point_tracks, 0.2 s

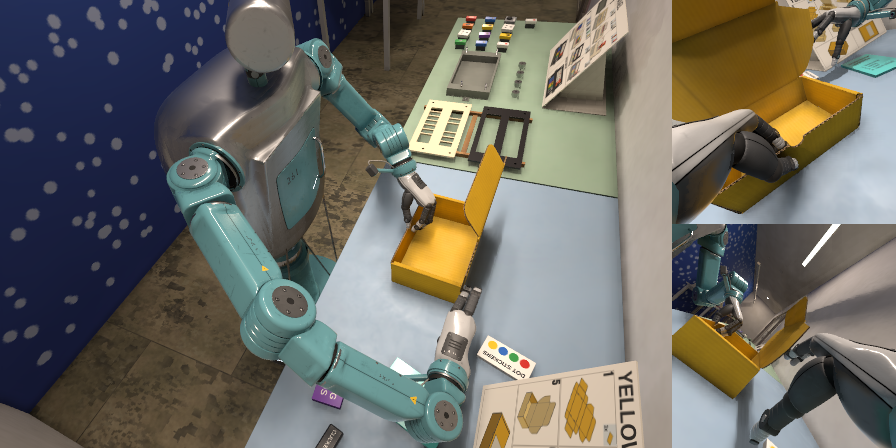R 245 185 750, 42 -3 90, 27 -95 -16, 96, tips 15 -12 123, 21 106 124, 4 106 125. L 198 6 979, -8 84 53, -82 -36 45, 0, tips 17 -40 124, 20 -52 124, 8 -51 125. Base. Camera 1590, -11 -65 -75
0: (450.8, 336.1, 0.642)
1: (450.7, 344.4, 0.759)
2: (469.6, 290.4, 0.741)
3: (0.015, -0.012, 0.123)
4: (0.021, 0.106, 0.124)
5: (0.004, 0.106, 0.125)
10: (421.7, 183.0, 0.916)
11: (408.7, 223.8, 0.984)
12: (415.8, 226.6, 0.975)
13: (0.017, -0.040, 0.124)
14: (0.020, -0.052, 0.124)
15: (0.008, -0.051, 0.125)
base: (0.000, 0.000, 0.000)

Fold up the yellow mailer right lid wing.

0: (441.8, 332.2, 0.648)
1: (443.7, 341.4, 0.765)
2: (463.6, 288.2, 0.745)
10: (421.5, 186.2, 0.922)
11: (408.2, 226.2, 0.991)
12: (415.2, 229.1, 0.983)
13: (0.020, -0.072, 0.107)
14: (0.020, -0.033, 0.114)
15: (0.005, -0.040, 0.119)
